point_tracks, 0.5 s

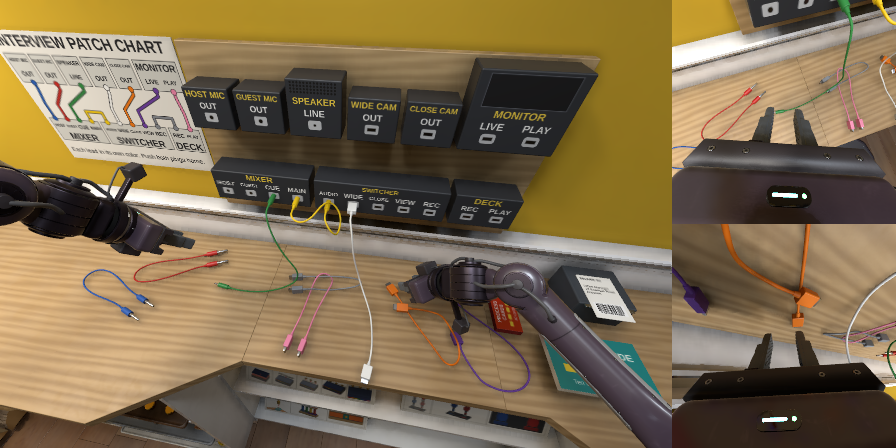R 182 145 715, -28 18 94, -89 32 -33, 33. L -313 31 588, 30 25 92, 85 37 -38, 28. Base. Head -2 44. Camera 659, 0 -72 -70
0: (439.0, 282.2, 0.602)
1: (417.5, 277.7, 0.723)
2: (400.2, 285.9, 0.706)
10: (122.6, 223.5, 0.478)
11: (188.2, 243.1, 0.579)
12: (173.0, 233.7, 0.597)
base: (0.000, 0.000, 0.000)
head: (-0.042, 0.768)

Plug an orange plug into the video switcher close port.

0: (424.3, 284.4, 0.611)
1: (406.1, 279.4, 0.733)
2: (387.5, 288.1, 0.714)
10: (122.6, 223.5, 0.478)
11: (188.2, 243.1, 0.579)
12: (172.9, 233.8, 0.597)
